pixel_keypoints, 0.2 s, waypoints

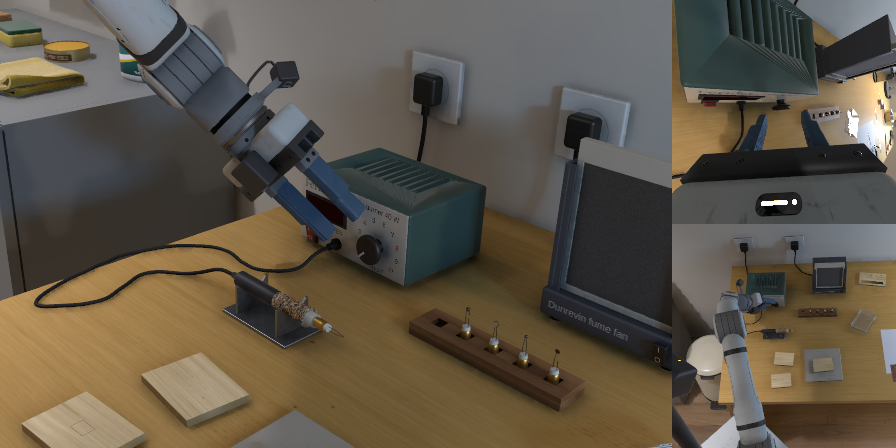R 1 -6 903, 71 69 15, 52 -37 -77, 48. Camera 439, 3 -91 -41

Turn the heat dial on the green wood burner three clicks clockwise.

R426384502
